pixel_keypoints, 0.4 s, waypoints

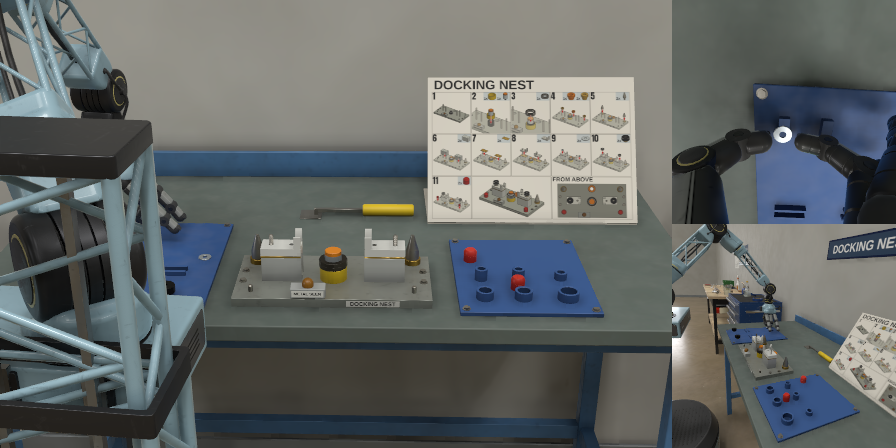R -435 6 1831, 1 92 40, 100 0 -4, 25, tips 0 -26 158, 30 124 158, 0 22 160, -30 125 157. Base. Camera 750, -1 -92 -40

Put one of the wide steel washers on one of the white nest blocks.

R274422502271507502290507502t500502500i500501499m500499500r500500500 B500500500
